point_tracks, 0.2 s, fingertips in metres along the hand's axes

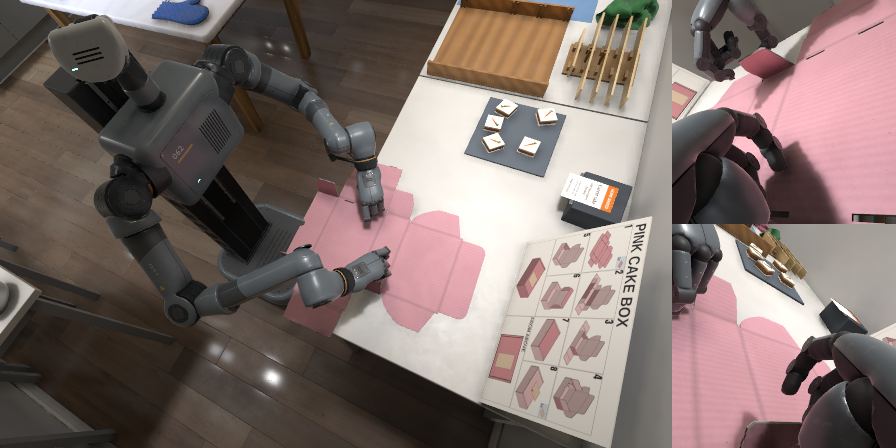R 104 122 957, 37 29 88, 78 -61 -13, 29, tips 17 15 108, 27 78 108, 6 44 75, -13 40 67. L 100 -41 1088, 19 54 82, -14 -81 56, 29, tips 17 -15 108, 27 -77 109, 6 -44 75, -13 -40 67. Base. Camera 1768, -17 -43 -89
0: (360.5, 260.4, 0.852)
1: (367.2, 275.4, 0.960)
2: (382.3, 264.3, 0.954)
3 thumb: (0.017, 0.015, 0.108)
4 index: (0.027, 0.078, 0.108)
5 middle: (0.006, 0.044, 0.075)
6 ring: (-0.013, 0.040, 0.067)
10: (363.8, 183.8, 0.989)
11: (367.3, 202.7, 1.101)
12: (370.4, 215.7, 1.074)
13 thumb: (0.017, -0.015, 0.108)
14 index: (0.027, -0.077, 0.109)
15 middle: (0.006, -0.044, 0.075)
16 ring: (-0.013, -0.040, 0.067)
base: (0.000, 0.000, 0.000)

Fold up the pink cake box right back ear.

0: (363.8, 260.8, 0.873)
1: (369.2, 275.8, 0.981)
2: (383.8, 265.2, 0.976)
3 thumb: (0.017, 0.015, 0.107)
4 index: (0.027, 0.078, 0.109)
5 middle: (0.006, 0.044, 0.076)
10: (364.1, 185.0, 0.997)
11: (367.4, 203.8, 1.109)
12: (370.6, 217.1, 1.080)
13 thumb: (0.018, -0.014, 0.108)
